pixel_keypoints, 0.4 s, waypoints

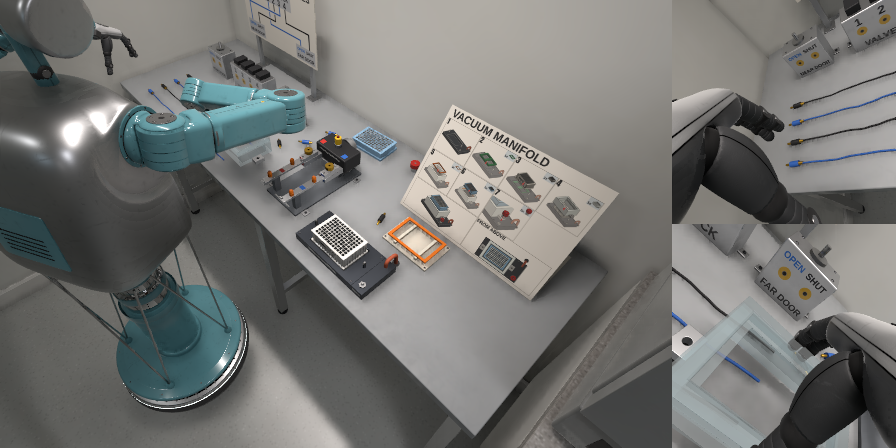R -302 -279 1247, 1 65 76, 77 -49 41, 96, tips 16 -15 121, 21 111 120, 4 110 123. L -687 -519 1259, 1 64 77, -31 73 -61, 96, tips 15 12 123, 21 -106 124, 4 -106 125. Base. Camera 1636, -1 -64 -77

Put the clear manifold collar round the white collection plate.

R398272428390340432422318435t498529504i500482505m500483502 L270200500
